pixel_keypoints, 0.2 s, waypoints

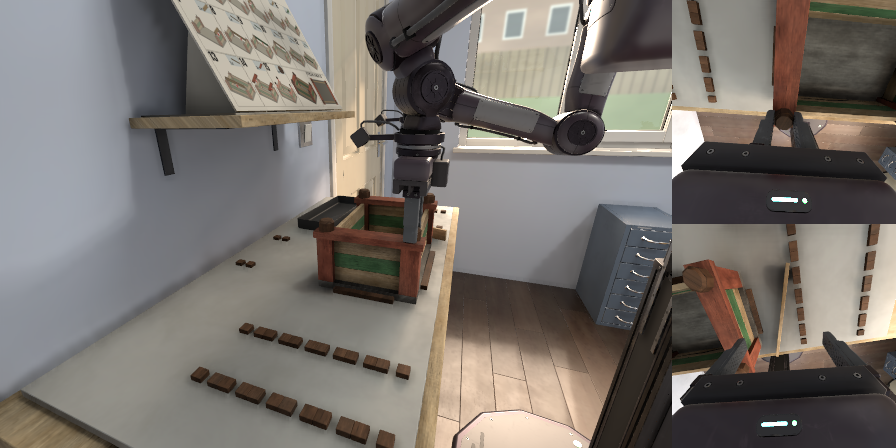R 191 -113 791, 3 94 34, 45 -32 83, 110. L 122 10 500, 2 93 35, 38 -33 86, 26. Camera 323, -3 -94 -34

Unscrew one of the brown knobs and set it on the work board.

R576359499567440499580425500 L580396501577502497573516506
